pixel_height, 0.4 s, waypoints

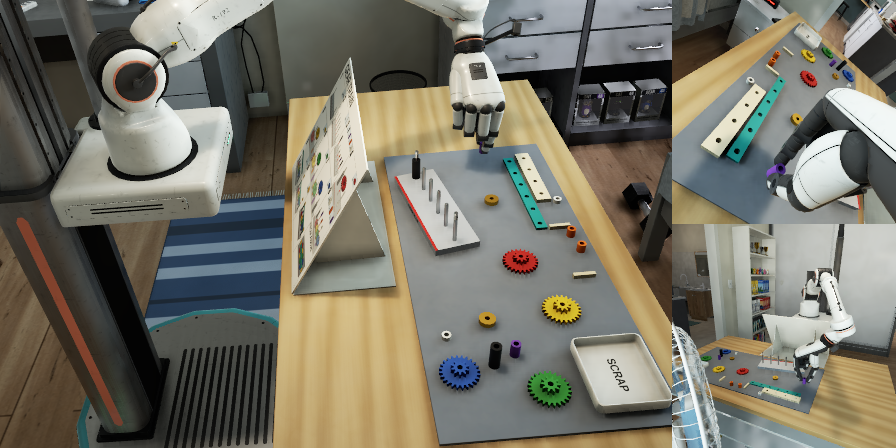R 272 778 1228, 1 100 0, 8 0 -100, 1, tips 21 48 177, 23 80 179, 9 62 96, -14 58 85, -30 58 77. Base. Camera 842, -5 63 78, 100 7 0

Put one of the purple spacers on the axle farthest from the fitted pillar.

R470151096499523501499t501507498i501495498m500500499r499502498l500500500 B500500500
